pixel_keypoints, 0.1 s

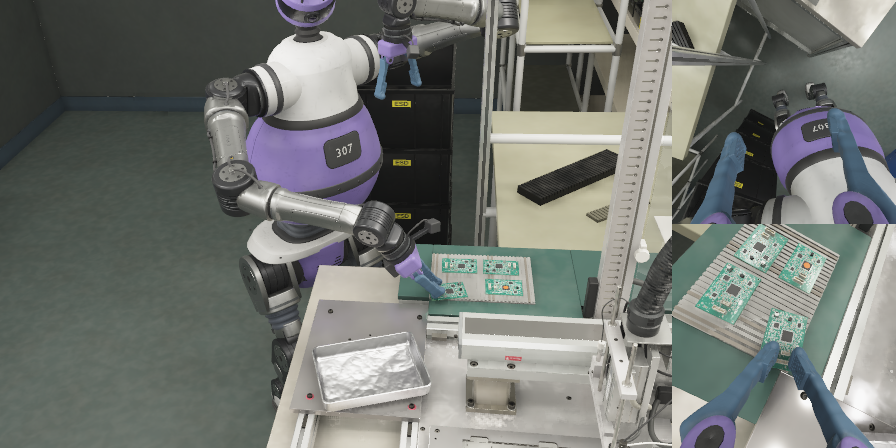R 206 130 1509, 63 62 46, 8 54 -84, 14. L 151 -332 1757, 6 84 54, -81 36 -47, 100. Camera 967, -6 -84 -54

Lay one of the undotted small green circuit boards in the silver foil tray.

R562526494596574489598586493 L560223500
